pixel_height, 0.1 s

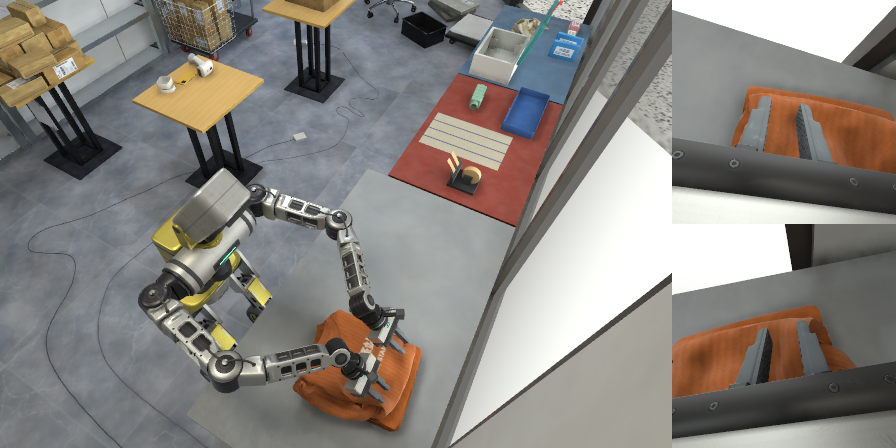R 145 1240 332, 63 71 -31, -44 0 -90, 28. L 217 1242 475, 64 71 -31, -44 0 -90, 28. Base. Camera 1391, 1 80 60, 100 -1 0

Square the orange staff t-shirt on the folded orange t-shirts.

R384396140500500500495 L404348139500500500494 B500500500
